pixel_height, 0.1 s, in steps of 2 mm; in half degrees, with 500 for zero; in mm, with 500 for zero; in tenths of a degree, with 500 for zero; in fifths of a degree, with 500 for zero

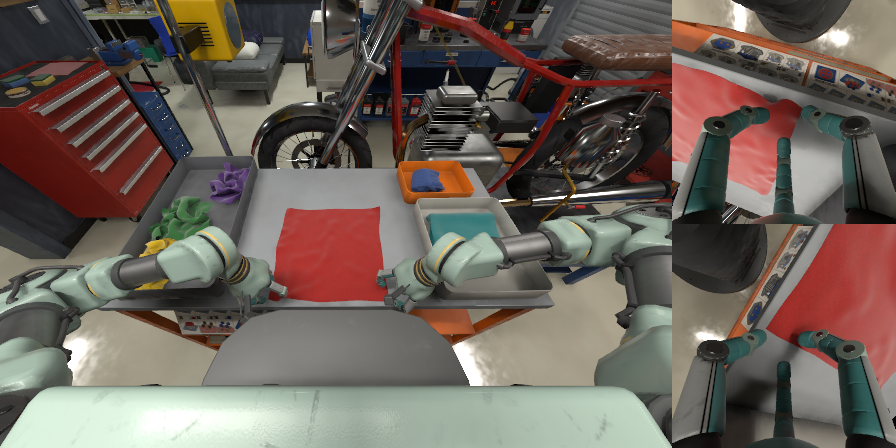R 151 575 230, -24 96 16, -9 -18 98, 41, tips 0 -32 148, 24 13 146, -24 14 147. L -168 563 221, 21 97 11, -70 23 -68, 41, tips 0 32 148, 24 -13 146, -24 -14 146. Base. Head 0 52. Camera 1488, 0 79 61, 100 0 0

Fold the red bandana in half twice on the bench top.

R399280466500480496497t500504499i500500500m500500500 L261285471496507502497t500496499i500500500m499500500 B500500500 E500500
